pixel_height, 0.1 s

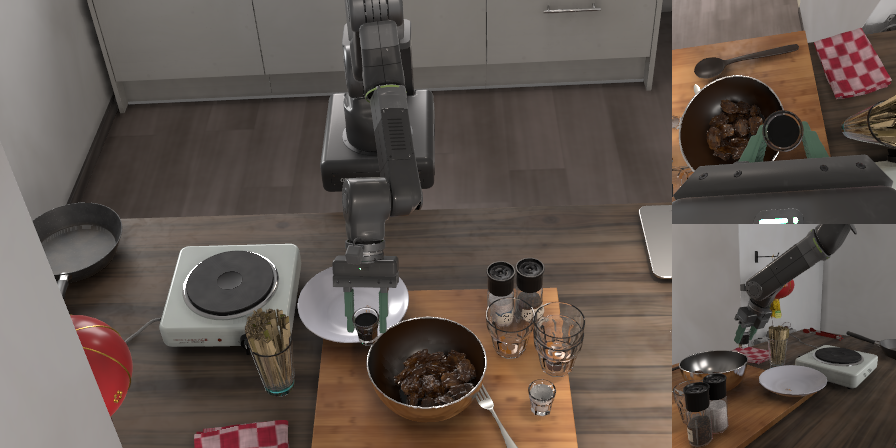R -76 1293 1210, -6 85 -52, -99 0 12, 46. Camera 1462, -7 65 75, 99 10 0

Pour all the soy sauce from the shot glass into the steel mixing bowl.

R392322170499507500493
